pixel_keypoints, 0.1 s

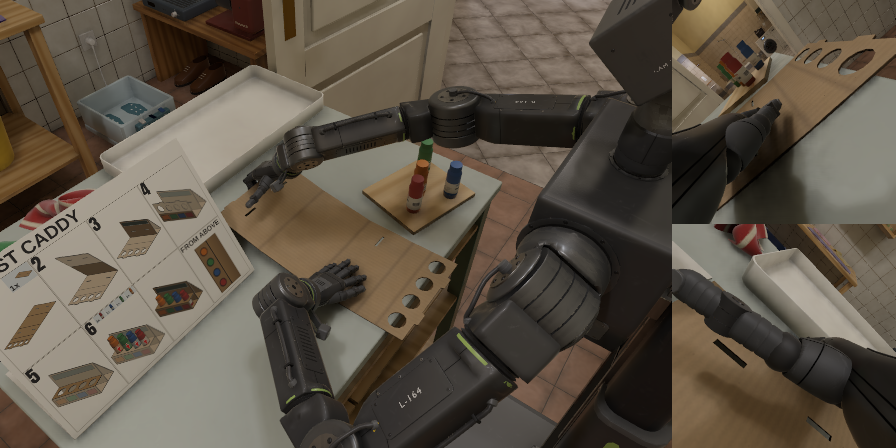R -150 -55 1177, -1 70 72, -82 -42 40, 51, tips 103 6 29, 19 68 88, 4 71 93, -11 67 89, -33 100 74. L -1 164 1039, 13 58 80, -59 70 -41, 23, tips 46 -87 62, 27 -118 85, 1 -128 86, -17 -127 75, -34 -103 71. Base. Camera 838, 1 -69 -72

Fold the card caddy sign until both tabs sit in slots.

R427397499443469501421452498t500500500i500500500m500500500r500499500l500501499 L490577504493633505502617500i496504505m498503504r500500499l501500500 B500500500
